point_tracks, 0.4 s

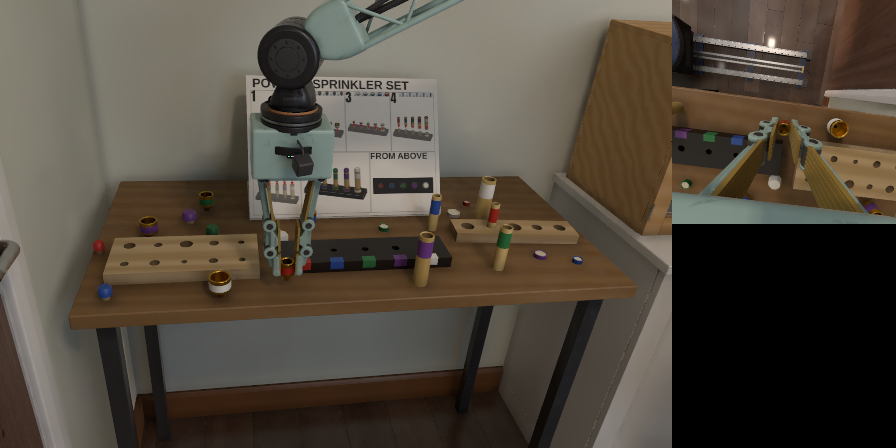R -82 58 928, -7 87 49, -98 2 -18, 23. Base. Camera 1368, 6 -87 -48
0: (288.1, 193.5, 0.870)
1: (298.9, 257.5, 0.932)
2: (273.4, 258.4, 0.924)
base: (0.000, 0.000, 0.000)

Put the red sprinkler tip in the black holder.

0: (299.9, 165.2, 0.916)
1: (303.4, 228.2, 0.975)
2: (291.8, 228.5, 0.972)
